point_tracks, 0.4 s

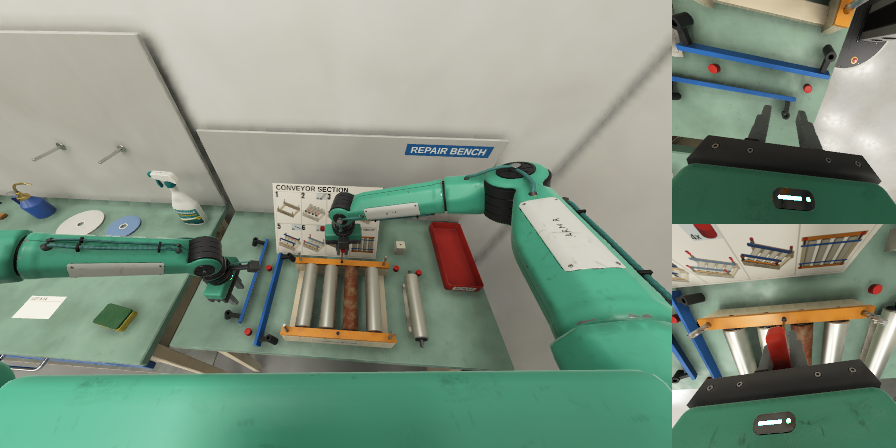R 22 94 776, 0 65 76, 100 -2 2, 15. L -296 207 667, 1 65 76, -7 76 -64, 37. Base. Camera 1674, 0 -65 -76
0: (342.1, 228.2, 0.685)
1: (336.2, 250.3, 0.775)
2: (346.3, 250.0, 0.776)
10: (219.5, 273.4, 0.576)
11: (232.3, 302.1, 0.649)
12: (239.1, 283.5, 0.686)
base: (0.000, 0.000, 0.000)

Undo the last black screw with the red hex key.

0: (341.5, 226.5, 0.683)
1: (338.7, 246.7, 0.779)
2: (342.3, 250.6, 0.769)
10: (219.6, 273.4, 0.576)
11: (232.4, 302.1, 0.649)
12: (239.1, 283.5, 0.686)
